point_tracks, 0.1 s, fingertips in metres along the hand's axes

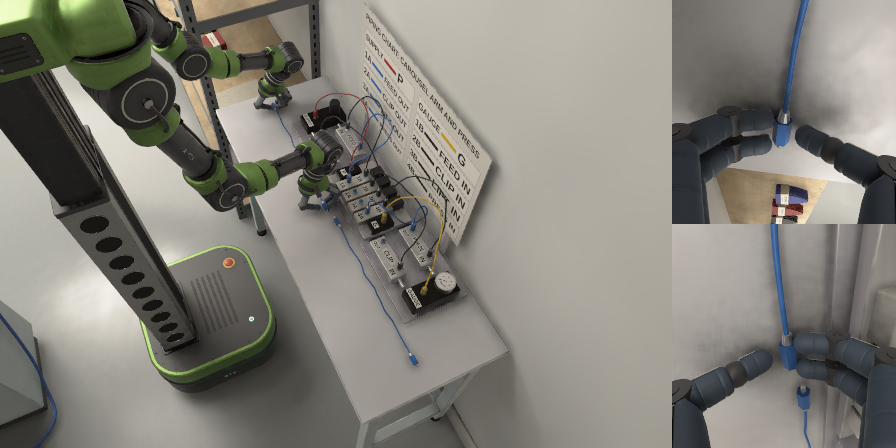R -37 -53 1580, 25 55 80, 90 -43 2, 17, tips 0 -17 130, 12 16 131, -12 17 131. L -217 -410 1807, -3 37 93, -90 39 -19, 17, tips 0 17 129, 12 -16 131, -12 -16 131. Base. Camera 2105, 0 -54 -84
0: (311.9, 181.6, 1.485)
1: (317.6, 208.2, 1.580)
2: (328.3, 203.1, 1.580)
3 thumb: (0.000, -0.017, 0.130)
4 index: (0.012, 0.016, 0.131)
5 middle: (-0.012, 0.017, 0.131)
10: (270.2, 85.0, 1.696)
11: (268.3, 108.0, 1.804)
12: (277.9, 104.4, 1.811)
13 thumb: (0.000, 0.017, 0.129)
14 index: (0.012, -0.016, 0.131)
15 middle: (-0.012, -0.016, 0.131)
base: (0.000, 0.000, 0.000)

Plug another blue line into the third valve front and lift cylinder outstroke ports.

0: (309.3, 181.8, 1.483)
1: (312.2, 210.0, 1.575)
2: (323.3, 205.2, 1.579)
3 thumb: (0.000, -0.018, 0.130)
10: (270.3, 85.8, 1.699)
11: (268.3, 108.7, 1.807)
12: (278.0, 105.0, 1.813)
13 thumb: (0.000, 0.017, 0.130)
14 index: (0.012, -0.017, 0.131)
15 middle: (-0.012, -0.017, 0.131)
